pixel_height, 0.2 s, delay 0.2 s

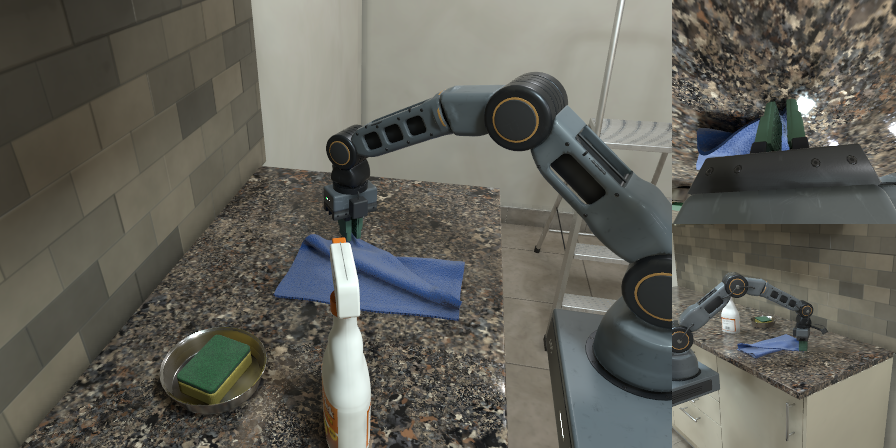R 19 587 929, -1 100 0, 91 1 41, 11. Camera 602, -1 52 85, 100 2 0

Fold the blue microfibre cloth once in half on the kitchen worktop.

R347230016500498500497
